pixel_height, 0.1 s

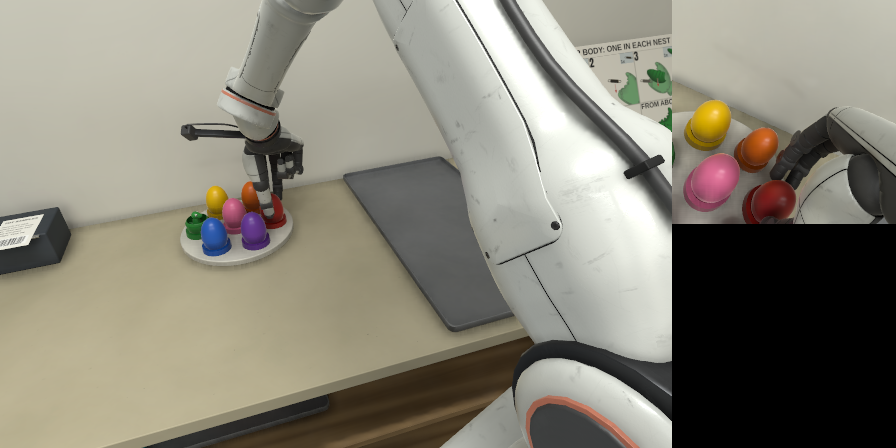R -165 455 798, 0 100 0, -1 0 100, 41, tips 21 33 177, 34 95 178, 9 97 178, -15 61 79, -31 60 72. Base. Camera 521, -3 55 84, 100 6 0

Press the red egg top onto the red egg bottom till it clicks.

R271195079500500500509t500495500i500507500m500506500r500499502l500499502
